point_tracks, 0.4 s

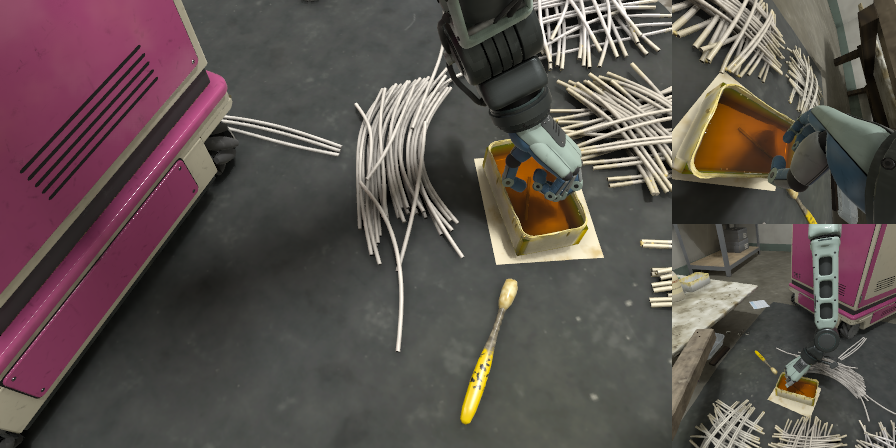R 245 -36 664, -9 73 68, 95 28 -17, 12, tips 14 22 90, 14 57 92, 5 36 62, -8 34 53, -18 33 47. Camera 638, -10 -49 -87
0: (569.7, 110.6, 0.582)
1: (518.9, 190.9, 0.667)
2: (544.7, 197.9, 0.661)
3: (0.014, 0.022, 0.090)
4: (0.014, 0.057, 0.092)
5: (0.005, 0.036, 0.062)
6: (-0.008, 0.034, 0.053)
7: (-0.018, 0.033, 0.047)

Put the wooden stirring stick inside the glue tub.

0: (574.2, 81.5, 0.542)
1: (516.0, 170.1, 0.627)
2: (550.4, 179.2, 0.620)
3: (0.014, 0.017, 0.090)
4: (0.013, 0.061, 0.092)
5: (0.005, 0.037, 0.061)
6: (-0.008, 0.034, 0.056)
7: (-0.017, 0.032, 0.050)
